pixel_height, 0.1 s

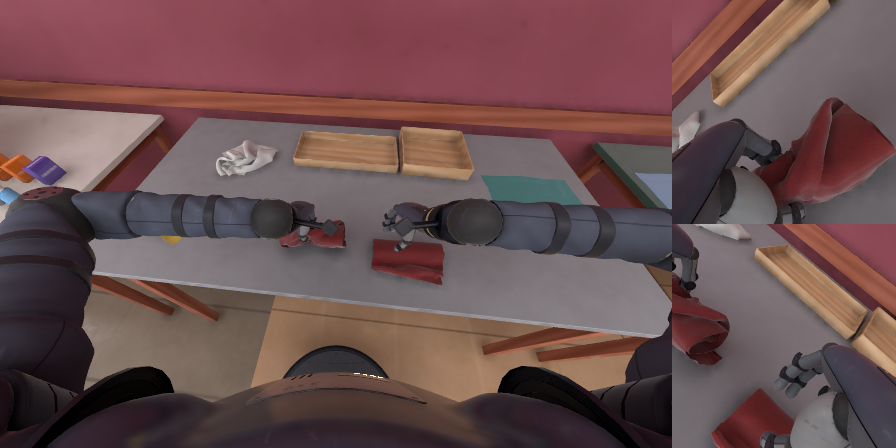R 141 466 294, -17 99 -3, -20 0 98, 41, tips 15 19 125, 24 75 125, 7 75 125, -10 40 66, -21 39 60. L -78 512 339, 0 100 0, -19 0 -98, 18, tips 14 -24 125, 24 -57 126, 7 -59 126, -10 -40 59, -21 -40 53. Base. Head 0 54. Camera 584, 0 81 58, 100 0 0

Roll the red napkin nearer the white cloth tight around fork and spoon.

R393236118t500500500i500500500m500500500r500500500l500500500 L306229092498500500485t502485496i498507497m500507497r500500499l500499498
